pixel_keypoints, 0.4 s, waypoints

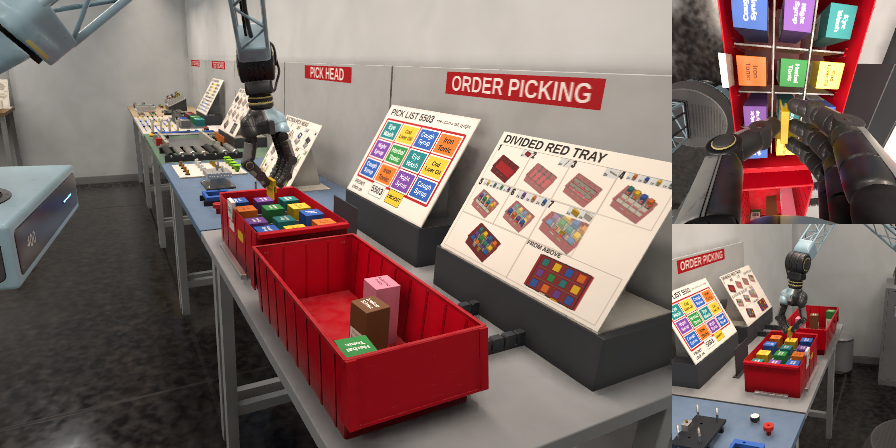R -166 -118 1248, 8 93 37, 90 -22 38, 7, tips 0 -16 176, 30 13 178, 0 15 179, -30 13 178. Base. Camera 508, 2 -95 -31

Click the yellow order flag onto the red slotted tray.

R396374454400447457407444455t500500499i500500499m500499499r500501500 B500500500
